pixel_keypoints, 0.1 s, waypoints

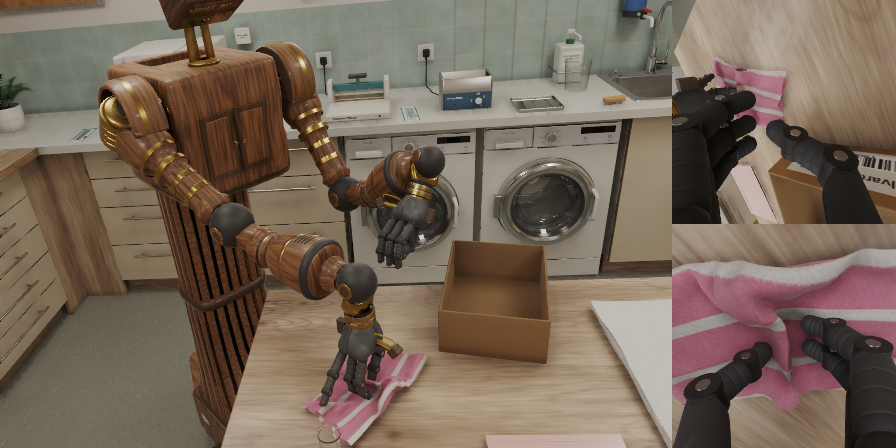R 60 316 1127, 9 89 44, -64 40 -66, 26, tips 0 -20 146, 23 23 148, 0 24 148, -23 102 129. L 139 82 1255, -29 96 -1, 56 18 81, 9, tips 0 -6 139, 23 -33 147, 0 -33 147, -23 -32 147. Camera 827, -9 -88 -47

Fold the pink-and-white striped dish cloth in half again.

R524662503532727497524740507t500511498i500492499m500493499r500499501 L576478499562554497558552501t500500499i500500500m500500500
